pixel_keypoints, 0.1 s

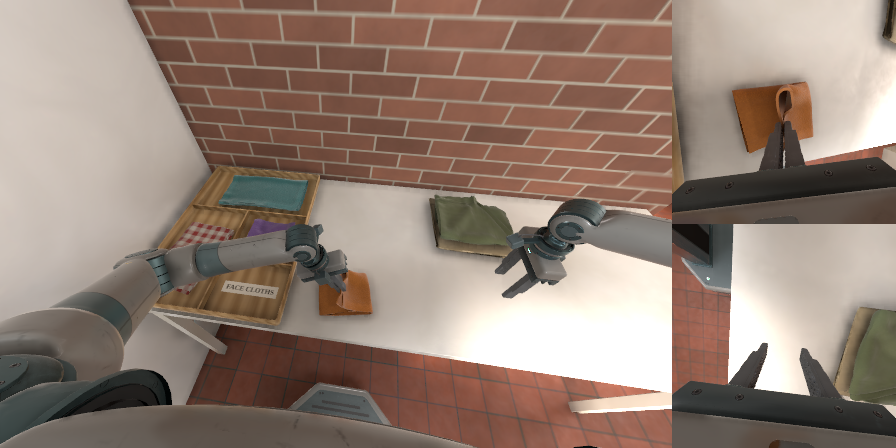R 465 160 668, 0 64 77, 14 -76 63, 60. L 14 195 749, 37 58 73, 93 -28 -24, 4. Base. Head 8 50. Camera 1577, 0 -64 -77

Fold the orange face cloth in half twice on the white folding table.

R693551500 L486568503504592504500594502 B500500500
